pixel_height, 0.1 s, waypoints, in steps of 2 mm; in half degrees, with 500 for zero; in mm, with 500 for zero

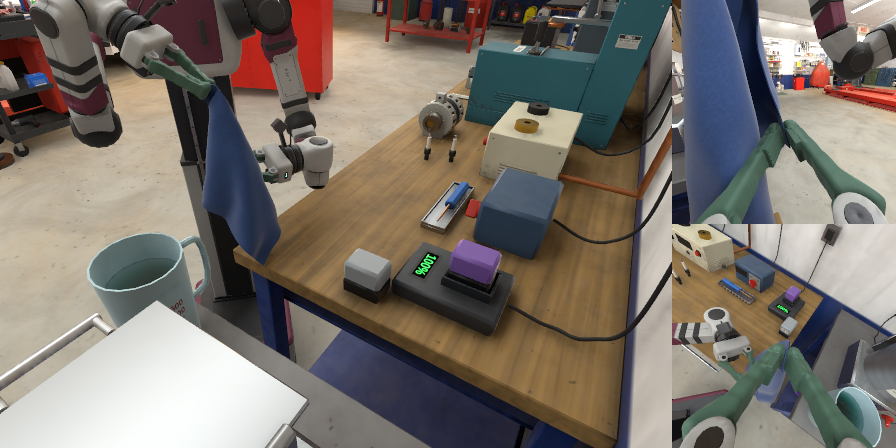R -221 206 667, 80 58 -16, -18 -2 -98, 2. L -214 393 708, -83 -4 -55, -52 -25 81, 1. Camera 1453, 0 59 81, 100 0 0

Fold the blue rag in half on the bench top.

R203086624500500500498 L230173530499499499499
